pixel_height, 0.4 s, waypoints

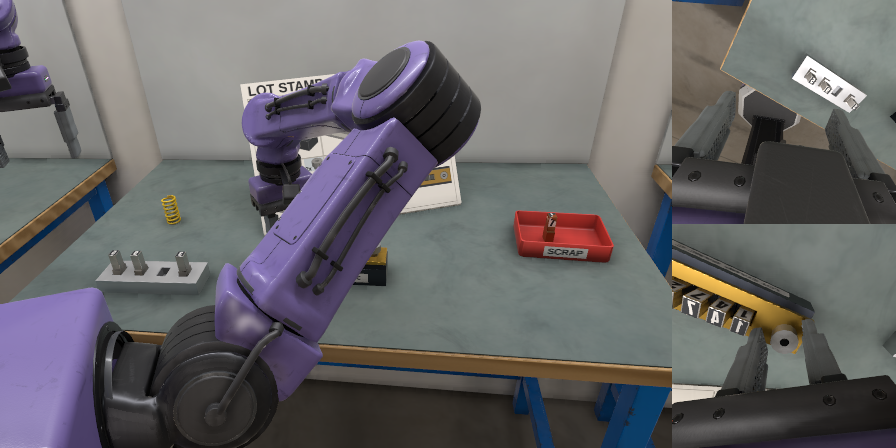R -105 452 701, 0 100 0, -89 0 -45, 37. L -474 270 702, 0 100 0, 97 0 25, 94. Camera 519, -3 52 86, 100 5 0

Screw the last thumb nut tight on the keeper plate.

R287240067500500500494
